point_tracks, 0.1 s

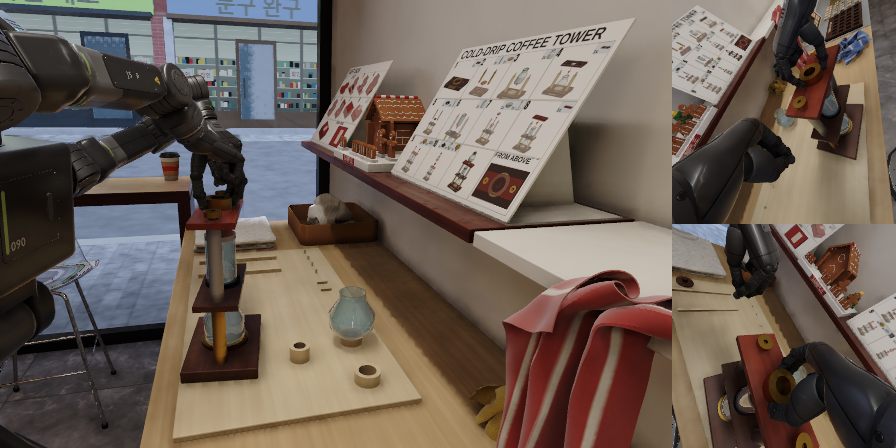R -222 -46 847, -2 96 27, 65 -19 74, 44, tips 15 15 124, 24 75 125, 7 74 126, -10 42 56, -22 42 51. L -268 -100 1028, -2 96 27, -81 -17 56, 0, tips 15 -51 121, 22 -48 124, 5 -49 124, -10 -43 57, -21 -41 52. Base. Camera 1281, 2 -96 -27
0: (213.8, 134.3, 0.815)
1: (202.5, 201.5, 0.823)
2: (231.1, 196.3, 0.870)
3: (0.015, 0.015, 0.124)
4: (0.024, 0.075, 0.125)
5: (0.007, 0.074, 0.126)
6: (-0.010, 0.042, 0.056)
7: (-0.022, 0.042, 0.051)
10: (215.1, 125.9, 0.996)
11: (215.1, 178.8, 1.034)
12: (220.9, 179.8, 1.022)
13: (0.015, -0.051, 0.121)
14: (0.022, -0.048, 0.124)
15: (0.005, -0.049, 0.124)
16: (-0.010, -0.043, 0.057)
17: (-0.021, -0.041, 0.052)
base: (0.000, 0.000, 0.000)

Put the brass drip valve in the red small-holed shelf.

0: (213.7, 135.9, 0.816)
1: (205.8, 202.5, 0.830)
2: (227.9, 198.4, 0.866)
3: (0.015, 0.022, 0.124)
4: (0.023, 0.071, 0.125)
5: (0.007, 0.071, 0.125)
7: (-0.021, 0.042, 0.051)
10: (214.9, 125.8, 0.996)
11: (214.9, 178.7, 1.034)
12: (220.7, 179.8, 1.022)
13: (0.020, -0.076, 0.106)
14: (0.019, -0.034, 0.117)
15: (0.004, -0.034, 0.115)
16: (-0.010, -0.043, 0.056)
